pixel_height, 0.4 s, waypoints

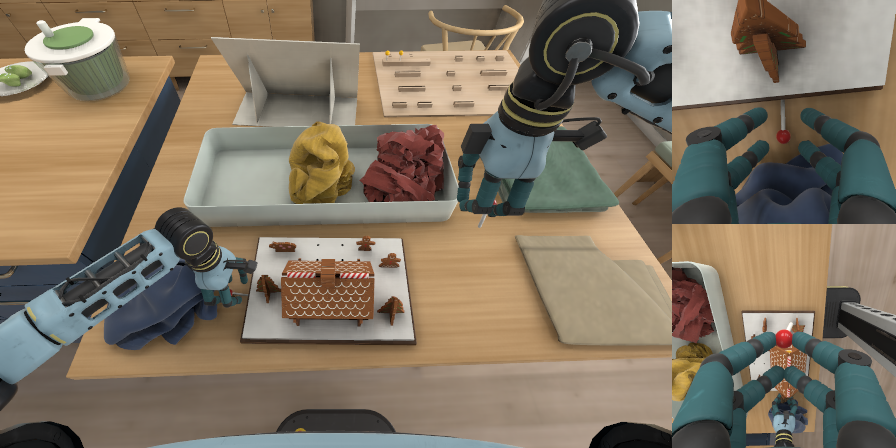R 197 336 274, 0 100 0, 0 0 -100, 12, tips 19 -14 131, 19 15 131, -19 7 128, -19 -7 129. L -229 648 277, 9 100 -1, -12 0 -99, 30, tips 19 23 131, 19 -23 131, -19 -23 131, -19 23 131. Base. Head 0 55. Camera 687, 0 82 57, 100 0 0

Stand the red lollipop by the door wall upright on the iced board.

R477199351500500500488t500507498i500490496m500498499r500502499 L233289027500490500497t500499500i500501500m500501500r500499500 B500500500
